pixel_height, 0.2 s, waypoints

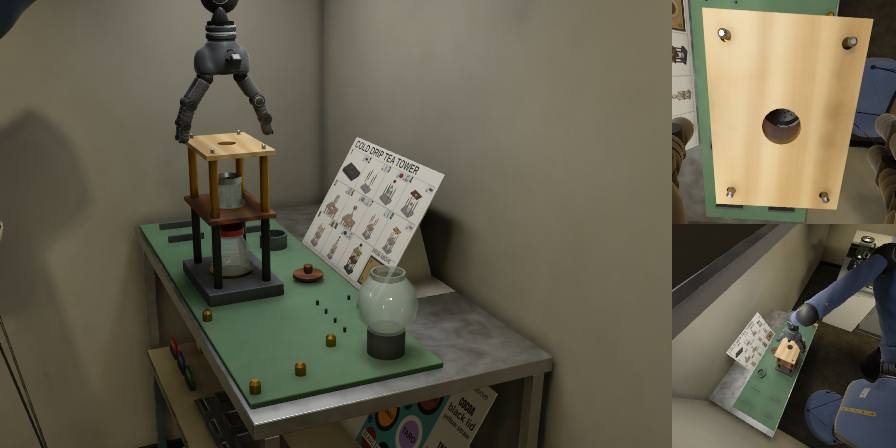R -224 293 1539, 0 100 0, -91 0 -42, 152, tips 0 -90 177, 15 89 178, -15 88 178. Base. Camera 643, 0 31 95, 100 -1 0

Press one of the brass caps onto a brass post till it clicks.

R223115378500500500499t500504500i500496500m500496500
